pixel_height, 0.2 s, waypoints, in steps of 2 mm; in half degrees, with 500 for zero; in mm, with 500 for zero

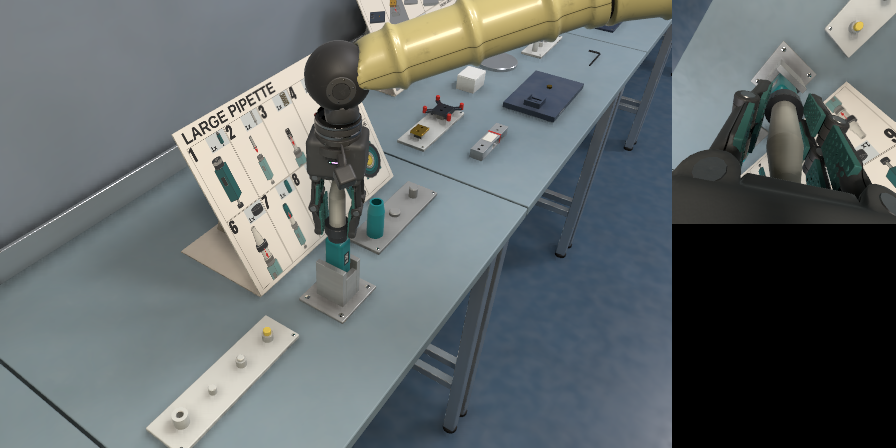R 2 585 707, 0 100 0, -99 0 17, 36. Camera 1554, 0 65 76, 100 0 0

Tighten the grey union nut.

R336216484500534500498
